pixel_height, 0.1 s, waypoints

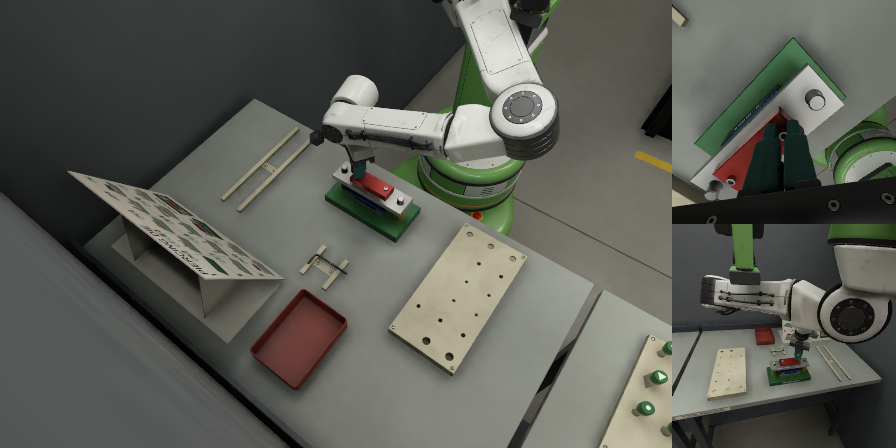R -1 872 694, 0 100 0, -31 0 95, 9. Base. Camera 993, -5 85 53, 100 6 0

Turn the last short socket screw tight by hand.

R357170121499522500507
